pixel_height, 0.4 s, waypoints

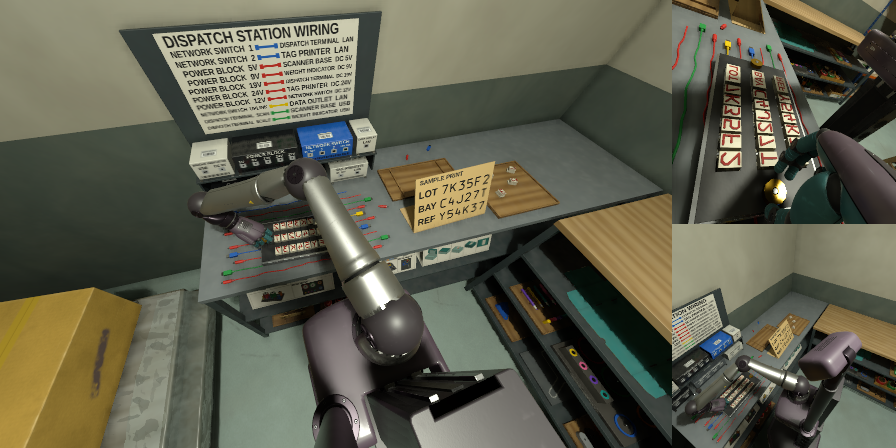R -267 713 428, 4 99 17, 94 1 -33, 34, tips 15 22 124, 24 71 125, 6 71 125, -10 40 66, -22 39 60. Base. Camera 771, 0 83 57, 100 0 0

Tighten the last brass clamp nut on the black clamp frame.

R262236060501370498500t500500500i500500500m500500500r500500500l500500500 B500500500
